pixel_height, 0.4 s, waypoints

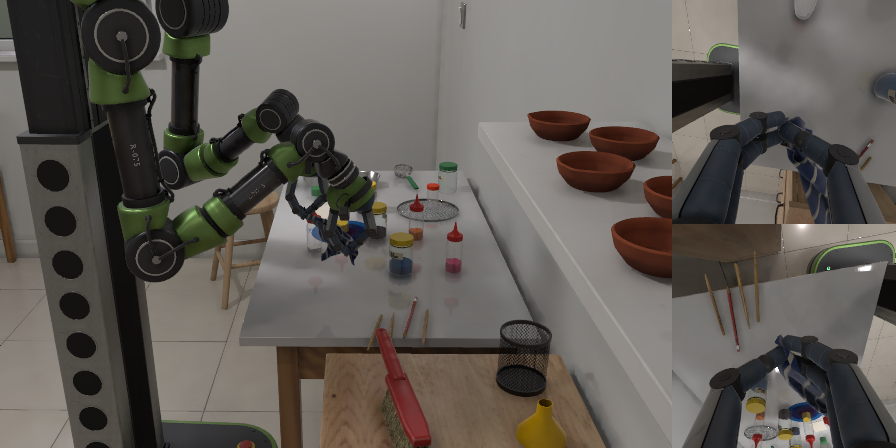R 23 557 1272, 0 99 13, -100 -1 9, 0, tips 0 -4 142, 12 7 144, -12 7 145. L -72 556 1469, -7 100 0, 100 7 1, 0, tips 0 4 141, 12 -7 145, -12 -6 145. Base. Camera 728, 0 37 93, 100 1 0

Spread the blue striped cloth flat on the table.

R343259144501497500500t500514492i500487494m500487494 L301223143500496496500t500487494i500513494m500513494 B500500500
